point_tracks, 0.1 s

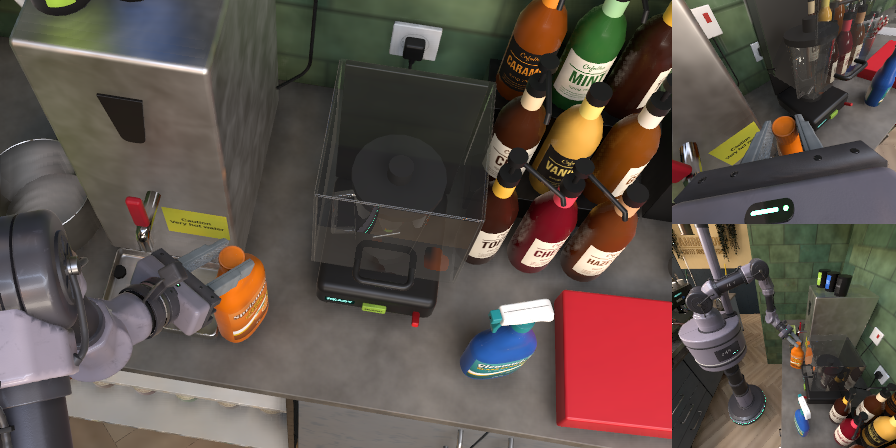R -148 49 1141, 52 -33 79, 76 59 -26, 38. Camera 1303, 4 -43 -90
0: (173.5, 291.0, 1.047)
1: (216.1, 245.4, 1.149)
2: (246.0, 270.2, 1.134)

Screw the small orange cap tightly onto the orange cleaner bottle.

0: (168.4, 284.2, 1.062)
1: (220.6, 248.2, 1.162)
2: (241.5, 271.9, 1.148)
